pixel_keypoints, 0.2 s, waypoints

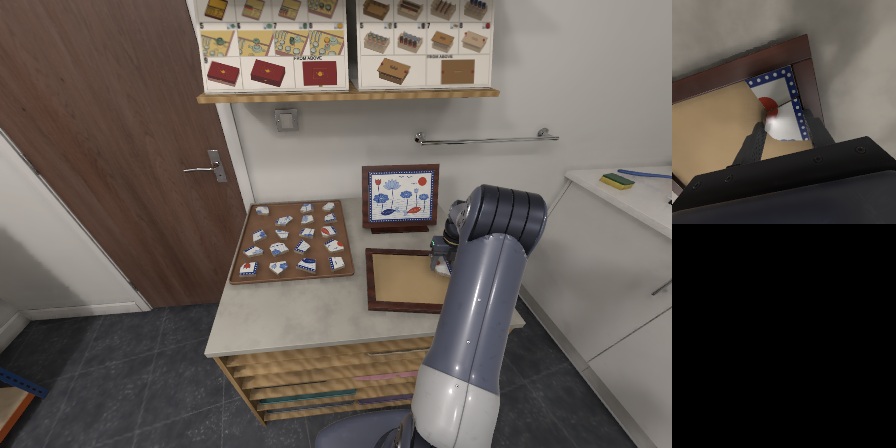R 360 144 832, 0 77 63, 100 4 -5, 55. Base. Camera 1492, 0 -77 -63

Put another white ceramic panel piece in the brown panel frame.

R615523499596561499614562500 B500500500
